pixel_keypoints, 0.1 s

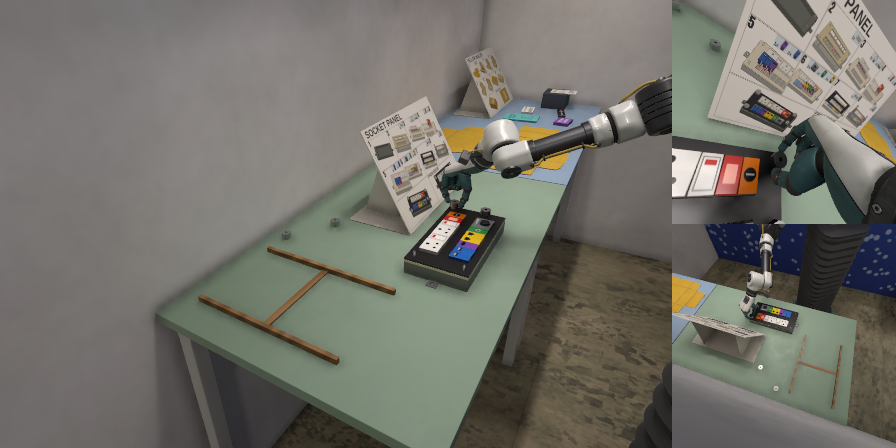R 321 -63 1178, 4 87 49, -57 -38 73, 15, tips 14 26 124, 19 67 125, 7 45 65, -10 42 59, -22 41 53. Base. Camera 599, -4 -87 -48

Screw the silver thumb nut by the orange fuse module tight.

R621401500621467503613462498t487506500i512495500m500500502r500500500l501500502 B500500500
